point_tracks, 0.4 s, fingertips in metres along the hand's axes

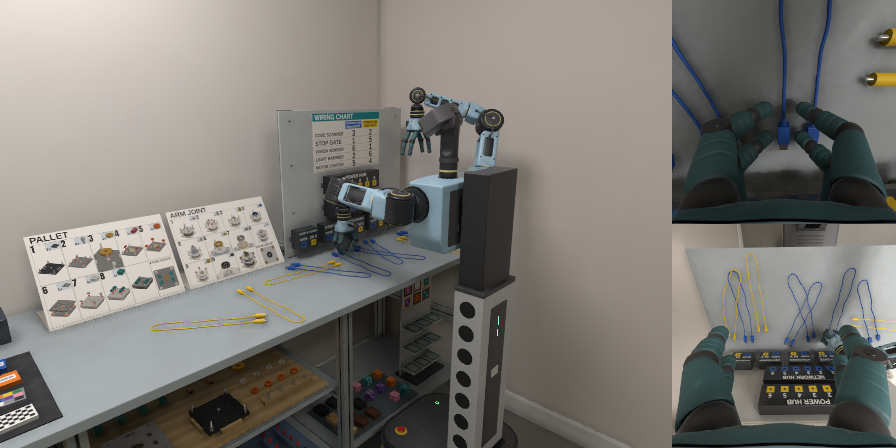R 335 -305 1857, 2 97 25, -73 18 -65, 112, tips 19 -66 131, 19 66 131, -19 66 131, -19 -66 131. L 42 111 1941, 5 97 22, -80 17 -57, 24, tips 19 20 131, 19 -20 131, -19 -20 131, -19 20 131. Base. Camera 626, -2 -97 -25
0: (416.1, 120.4, 1.827)
1: (424.8, 148.7, 1.900)
2: (405.4, 151.2, 1.814)
3 thumb: (0.019, -0.066, 0.131)
4 index: (0.019, 0.066, 0.131)
5 middle: (-0.019, 0.066, 0.131)
6 ring: (-0.019, -0.066, 0.131)
10: (343.5, 221.6, 1.915)
11: (340.7, 249.4, 1.929)
12: (348.7, 247.4, 1.954)
13 thumb: (0.019, 0.020, 0.131)
14 index: (0.019, -0.020, 0.131)
15 middle: (-0.019, -0.020, 0.131)
16 ring: (-0.019, 0.020, 0.131)
base: (0.000, 0.000, 0.000)

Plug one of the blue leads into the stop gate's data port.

0: (416.1, 120.4, 1.827)
1: (424.8, 148.7, 1.900)
2: (405.3, 151.2, 1.814)
10: (343.7, 223.1, 1.916)
11: (340.9, 251.0, 1.929)
12: (348.9, 248.9, 1.955)
